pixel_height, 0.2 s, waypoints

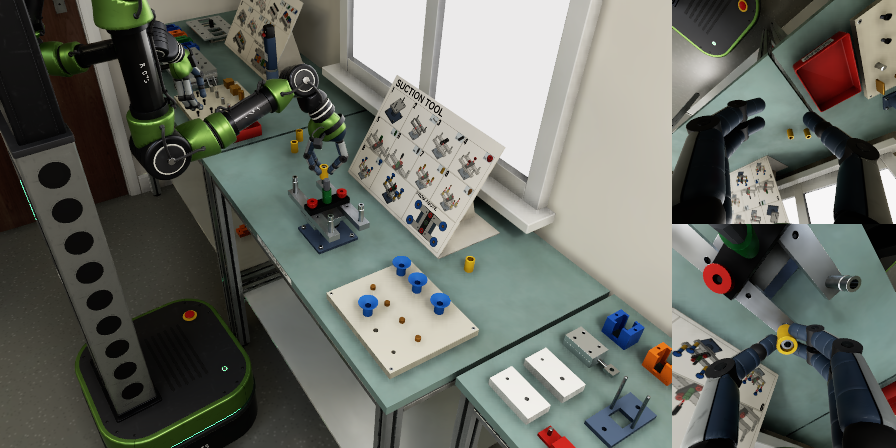R -31 834 1246, -6 100 1, -98 -6 19, 10, tips 0 -14 145, 12 13 146, -12 14 146. L -383 782 1512, 24 96 10, 17 -14 98, 42, tips 0 30 145, 12 -29 146, -12 -29 146. Base. Camera 970, 0 63 78, 100 1 0

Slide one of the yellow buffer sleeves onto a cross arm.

R324170128500500500490t500511496i500491496m500489495 L198098188500500500501t500500500i500501500m500501500 B500500500
